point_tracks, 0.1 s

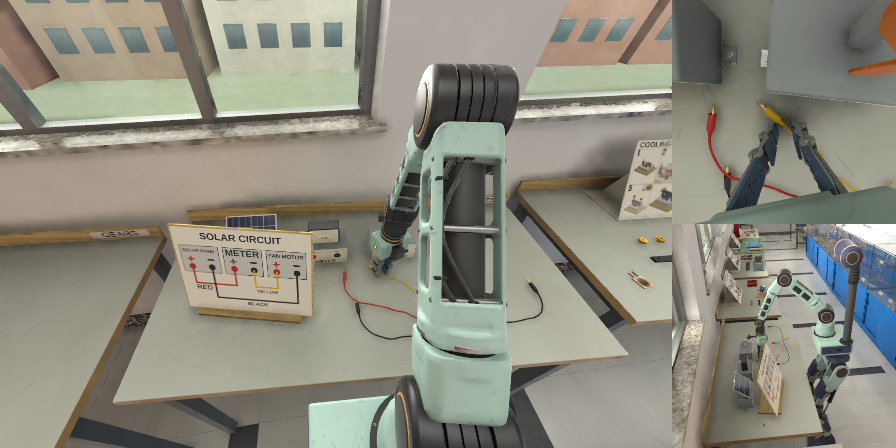R 147 150 849, -3 66 75, 90 -31 31, 23. Base. Camera 728, 0 -71 -71
0: (387.0, 247.1, 0.760)
1: (374.8, 271.6, 0.843)
2: (385.9, 266.8, 0.856)
base: (0.000, 0.000, 0.000)

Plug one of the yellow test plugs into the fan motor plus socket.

0: (386.3, 246.4, 0.761)
1: (374.3, 271.4, 0.842)
2: (384.7, 265.7, 0.858)
